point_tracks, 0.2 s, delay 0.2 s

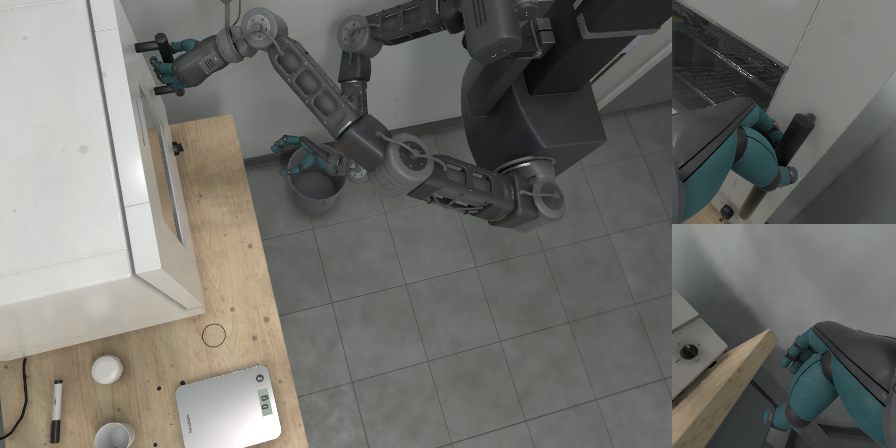R -153 -175 1459, -93 34 11, -33 -93 14, 56, tips 15 11 124, 20 82 125, 4 82 125, -12 83 122. L -340 -327 1041, -80 -27 54, 47 -84 28, 13, tips 15 -32 124, 21 -61 125, 4 -59 125, -12 -61 122. Base. Camera 2235, 10 -26 -96
0: (319.7, 143.2, 1.446)
1: (283.4, 171.8, 1.454)
2: (274.7, 146.4, 1.464)
3: (0.015, 0.011, 0.124)
4: (0.020, 0.082, 0.125)
5: (0.004, 0.082, 0.125)
6: (-0.012, 0.083, 0.122)
10: (201.8, 62.3, 0.976)
11: (165.6, 49.6, 1.046)
12: (156.2, 62.2, 1.036)
13: (0.015, -0.032, 0.124)
14: (0.021, -0.061, 0.125)
15: (0.004, -0.059, 0.125)
16: (-0.012, -0.061, 0.122)
base: (0.000, 0.000, 0.000)

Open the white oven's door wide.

0: (319.7, 142.9, 1.445)
1: (283.4, 171.4, 1.453)
2: (274.6, 145.9, 1.463)
3: (0.015, 0.012, 0.124)
5: (0.004, 0.083, 0.125)
10: (201.9, 61.9, 0.977)
11: (164.7, 50.5, 1.045)
12: (157.3, 60.4, 1.037)
13: (0.014, -0.033, 0.124)
14: (0.021, -0.055, 0.125)
15: (0.004, -0.057, 0.125)
16: (-0.012, -0.062, 0.122)
